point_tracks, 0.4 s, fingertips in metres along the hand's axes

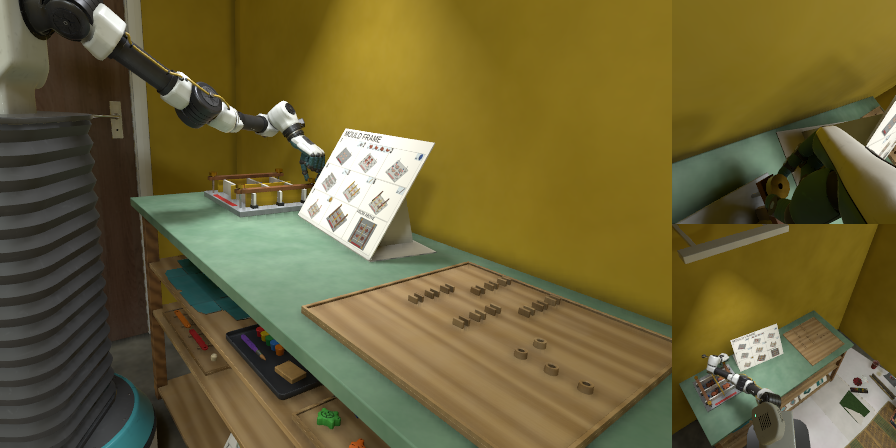R -78 -152 1449, -5 97 26, 93 13 -33, 11, tips 17 28 124, 15 64 125, 6 44 63, -10 42 56, -22 41 51. Base. Camera 1126, 5 -96 -27
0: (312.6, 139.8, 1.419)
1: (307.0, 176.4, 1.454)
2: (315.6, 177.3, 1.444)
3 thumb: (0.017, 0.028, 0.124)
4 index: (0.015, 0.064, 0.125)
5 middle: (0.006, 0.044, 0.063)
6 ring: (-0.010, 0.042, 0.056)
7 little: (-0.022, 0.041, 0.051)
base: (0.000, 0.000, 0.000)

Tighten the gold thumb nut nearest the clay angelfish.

0: (312.2, 139.9, 1.418)
1: (305.9, 176.4, 1.453)
2: (316.1, 177.4, 1.445)
3 thumb: (0.017, 0.024, 0.124)
4 index: (0.015, 0.067, 0.126)
5 middle: (0.006, 0.045, 0.063)
6 ring: (-0.010, 0.041, 0.056)
